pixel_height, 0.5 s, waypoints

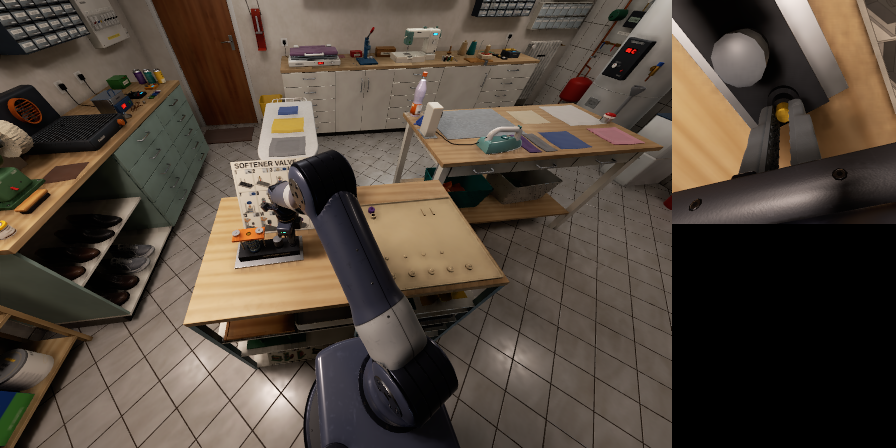R -166 681 523, 0 100 0, 11 0 99, 12. Base. Head -8 49. Camera 754, 0 75 66, 100 0 0

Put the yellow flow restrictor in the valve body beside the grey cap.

R291238072499501499530 B500500500 E499500
